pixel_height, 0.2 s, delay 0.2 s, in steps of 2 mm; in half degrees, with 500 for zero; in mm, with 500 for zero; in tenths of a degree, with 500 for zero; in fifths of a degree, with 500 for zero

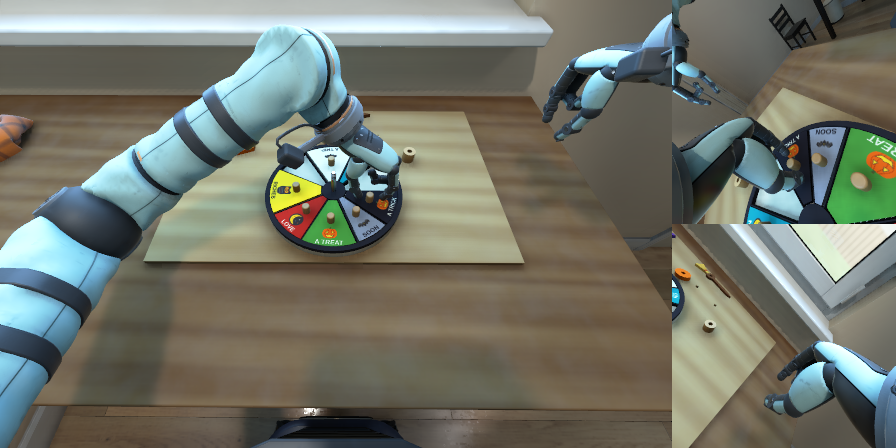R 292 233 310, -1 100 0, 0 0 100, 14, tips 13 21 105, 13 58 106, 5 37 62. L 54 332 271, 0 100 0, -99 0 13, 15, tips 13 -20 105, 12 -59 106, 6 -37 61. Base. Head 0 35. Camera 1155, 0 84 54, 100 0 0

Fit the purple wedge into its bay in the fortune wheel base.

R555122461500500500501t500500500i500500500m500500499 L366172431500498500498t500499500i500502500m500500501 B500500500
